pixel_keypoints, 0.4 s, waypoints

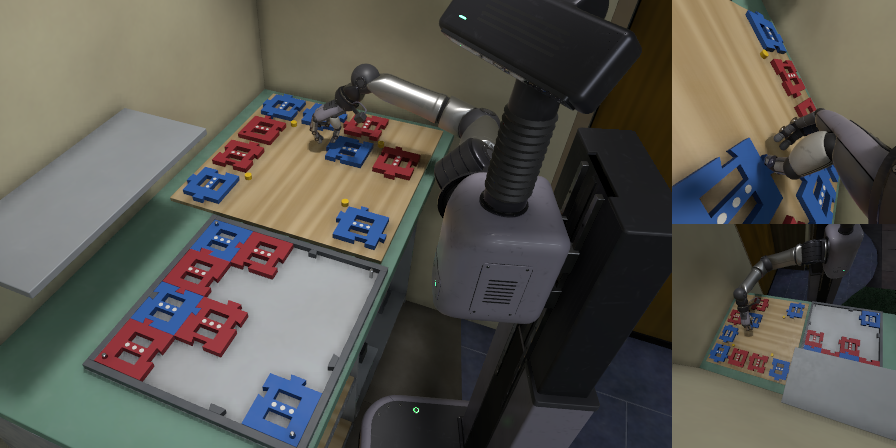R -27 -223 1367, 0 69 72, -99 -9 9, 19, tips 12 22 104, 18 54 105, 3 52 105, -8 34 54. Base. Camera 1655, 0 -73 -69

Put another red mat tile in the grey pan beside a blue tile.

R533283564540343558525337564t500500500i500500500m500500500r500500499
